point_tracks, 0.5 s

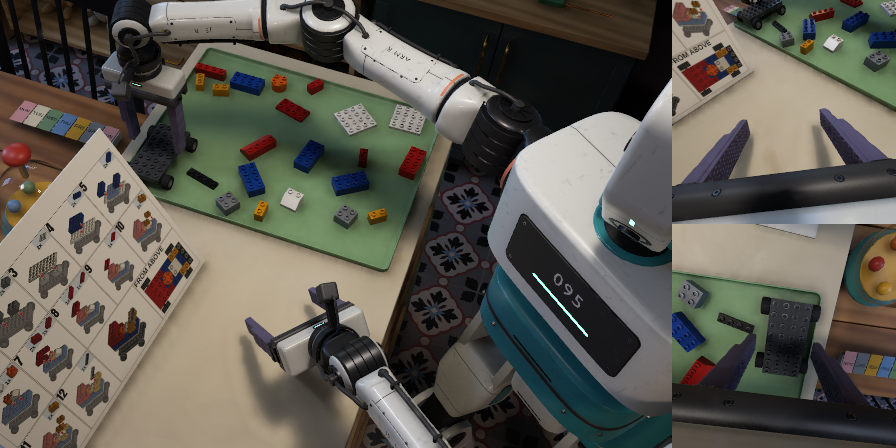R -322 -155 1370, -5 59 81, -94 -30 16, 80. L -81 137 1200, -43 -17 89, 86 -39 34, 102. Base. Camera 1110, 5 -58 -81
0: (145.8, 88.1, 1.273)
1: (181.1, 144.6, 1.362)
2: (131.1, 129.1, 1.378)
10: (314.2, 332.8, 1.093)
11: (317.0, 294.0, 1.220)
12: (248.8, 327.0, 1.179)
base: (0.000, 0.000, 0.000)

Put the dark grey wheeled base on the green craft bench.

0: (148.0, 98.0, 1.292)
1: (182.3, 153.1, 1.381)
2: (132.8, 137.5, 1.397)
10: (314.3, 332.8, 1.093)
11: (317.2, 294.0, 1.220)
12: (249.0, 327.0, 1.179)
